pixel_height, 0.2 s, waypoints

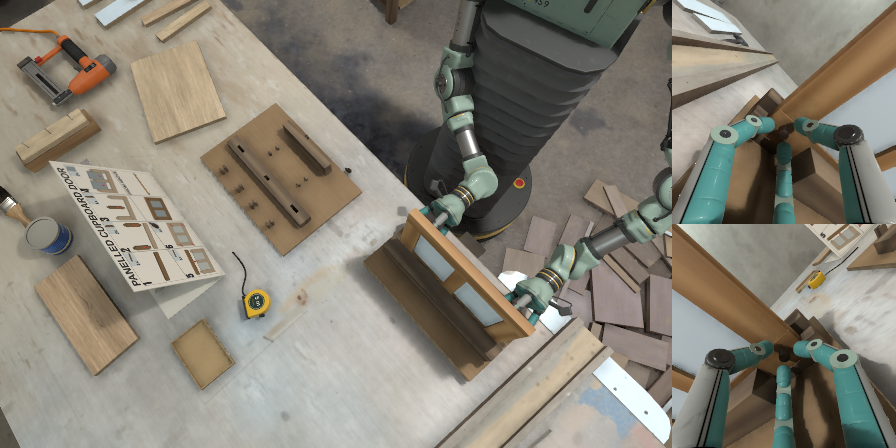R 169 1071 343, -76 8 -65, -10 97 23, 27, tips 0 -22 147, 19 11 147, -19 11 147. L 359 1068 116, -76 7 -64, -20 -97 14, 27, tips 0 22 146, 18 -10 147, -19 -11 146. Base. Camera 1157, -4 94 34, 100 4 0

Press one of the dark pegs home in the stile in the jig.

R417236086500500500501t500500500i500500500m500500500 L501324088500500500501t500500500i500500500m500500500 B500500500
